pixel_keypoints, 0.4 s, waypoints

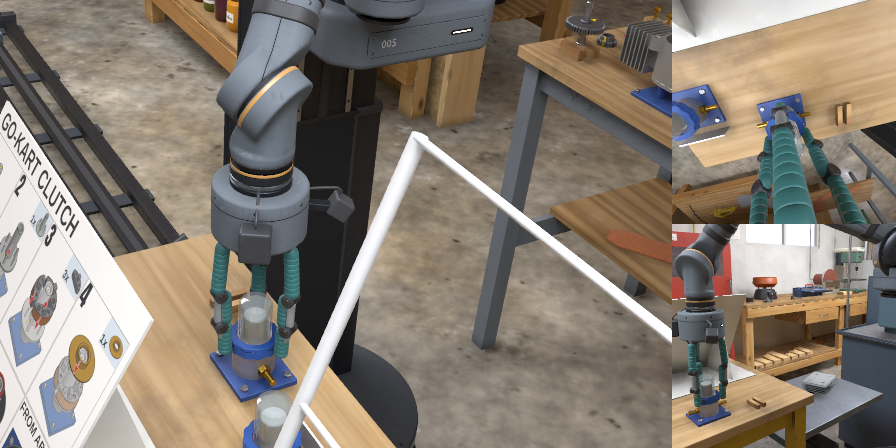R -91 122 1117, -8 84 54, -86 -33 39, 56. Camera 772, 8 -84 -54

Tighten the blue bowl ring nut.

R422529500450683498387639502
